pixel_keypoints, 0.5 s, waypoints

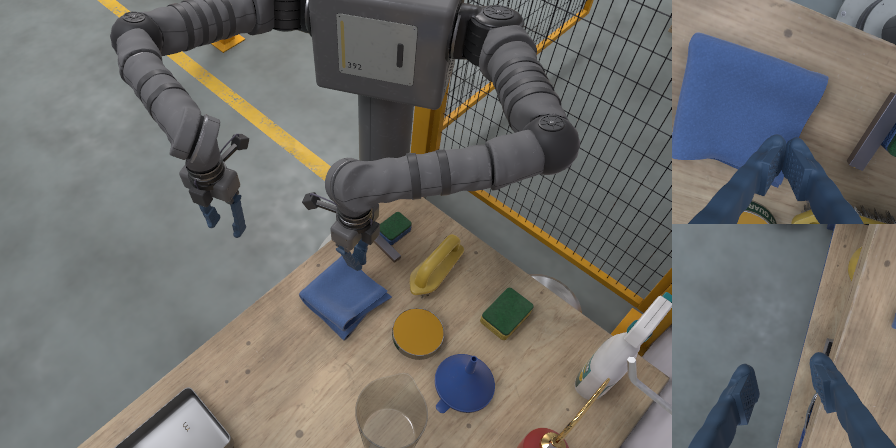R -222 -1 1135, 5 57 82, 91 32 -27, 45. L 42 76 1158, 5 57 82, 58 -69 44, 0. Camera 1086, -5 -57 -82

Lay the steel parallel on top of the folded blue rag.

R377442500376490500404505500 L543484531551522533534546523
